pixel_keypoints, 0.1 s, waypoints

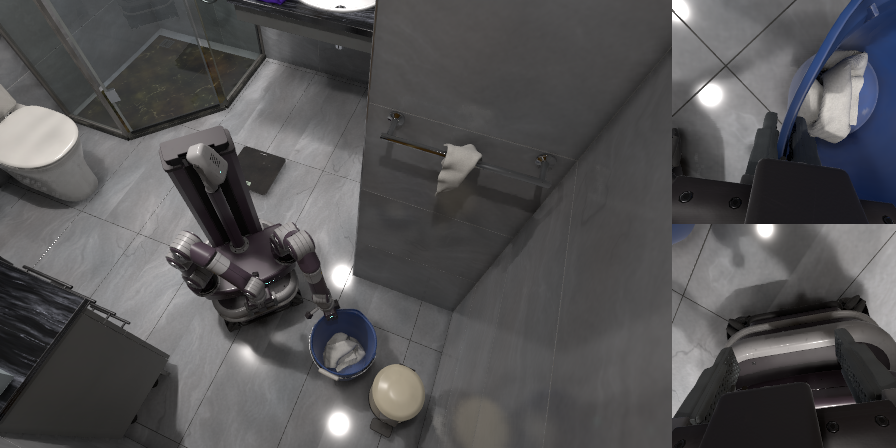R -298 341 1613, 0 50 87, -92 34 -19, 94. L -10 408 1750, 22 54 81, 29 76 -58, 15. Camera 1950, 0 -50 -87

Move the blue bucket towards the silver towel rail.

R422607500440614500414630500 L501605511508624512507619507
